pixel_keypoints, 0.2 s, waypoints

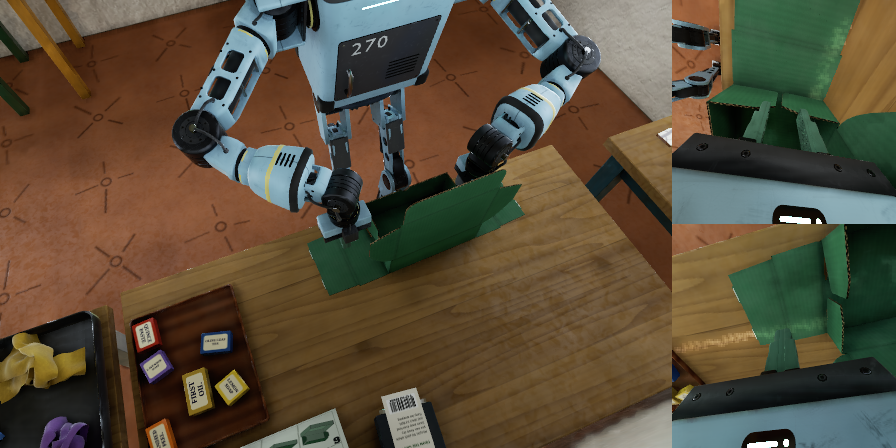R 23 44 988, 5 52 85, 93 -34 15, 0. L 339 -66 1068, 3 50 87, 36 80 -47, 38. Base. Camera 999, -3 -48 -88

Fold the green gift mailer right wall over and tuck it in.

R467503532468540531475536531 L638425514633479513621450515 B500500500
